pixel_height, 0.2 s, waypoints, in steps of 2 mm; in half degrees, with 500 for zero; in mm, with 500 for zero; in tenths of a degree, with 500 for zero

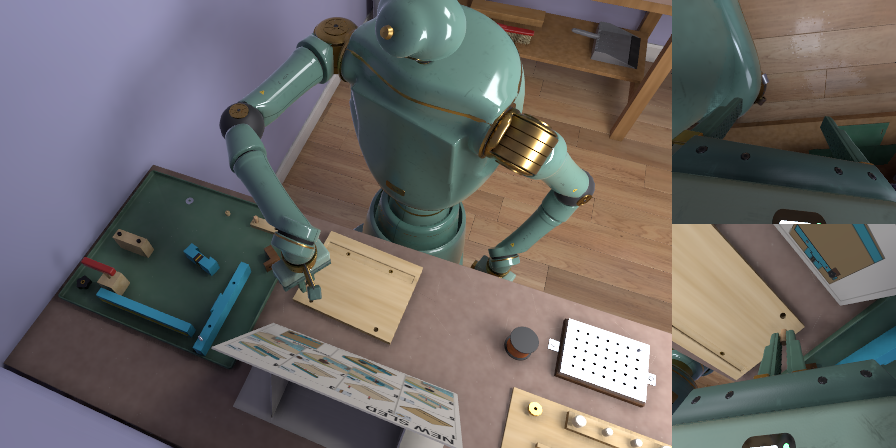R -96 977 458, 0 100 1, -83 1 -56, 9. L 441 1456 667, 0 100 0, 76 0 -65, 110. Base. Camera 1871, -3 85 53, 100 3 0

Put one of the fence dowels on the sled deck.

R308292441498500500492 L486285208500500500500
